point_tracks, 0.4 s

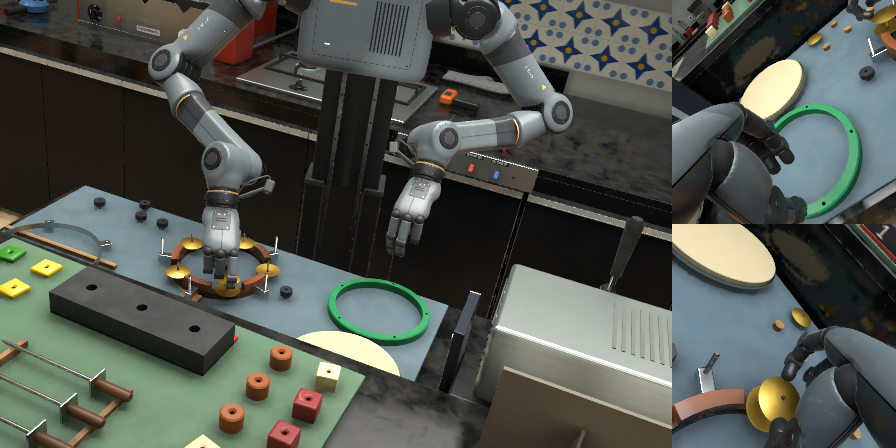R -211 104 1344, -13 86 49, 8 50 -86, 22, tips 18 20 107, 26 73 109, 6 44 67, -13 41 60. L 128 38 1413, -13 87 48, 35 -41 84, 34, tips 17 -22 123, 26 -72 124, 6 -72 125, -13 -40 67. Base. Camera 815, 14 -87 -48
0: (228.0, 223.2, 1.285)
1: (225.0, 271.2, 1.362)
2: (223.8, 283.8, 1.325)
3: (0.018, 0.020, 0.107)
4: (0.026, 0.073, 0.109)
5: (0.006, 0.044, 0.067)
6: (-0.013, 0.041, 0.060)
10: (409.5, 188.6, 1.356)
11: (402.5, 236.2, 1.436)
12: (395.0, 247.8, 1.390)
13: (0.017, -0.022, 0.123)
14: (0.026, -0.072, 0.124)
15: (0.006, -0.072, 0.125)
16: (-0.013, -0.040, 0.067)
base: (0.000, 0.000, 0.000)

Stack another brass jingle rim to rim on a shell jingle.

0: (227.9, 230.3, 1.292)
1: (225.0, 278.1, 1.368)
2: (223.8, 289.8, 1.334)
3: (0.018, 0.021, 0.107)
4: (0.026, 0.071, 0.108)
5: (0.006, 0.044, 0.068)
10: (409.5, 188.6, 1.356)
11: (402.5, 236.3, 1.436)
12: (395.0, 247.9, 1.390)
13: (0.017, -0.021, 0.123)
15: (0.006, -0.072, 0.124)
